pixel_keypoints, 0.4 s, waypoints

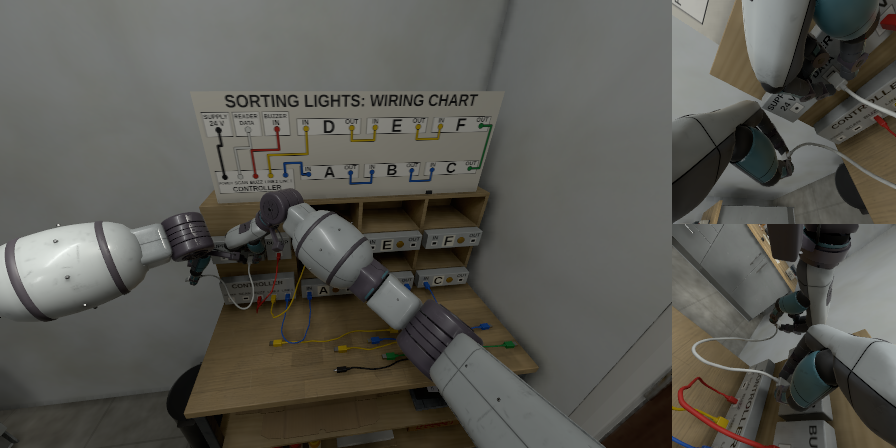R -268 108 758, -9 64 76, -100 -4 -8, 4, tips 21 40 153, 24 72 155, 9 56 78. L -404 147 707, -39 81 43, 27 55 -79, 2, tips 22 -42 153, 24 -73 155, 9 -56 78. Base. Head 0 29. Camera 695, 0 -88 -48

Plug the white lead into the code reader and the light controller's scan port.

R406514505416550501411551502t501510497i502491497m500500500 L366526500359577505360573495t503481494i504521492m500500500 B500500500
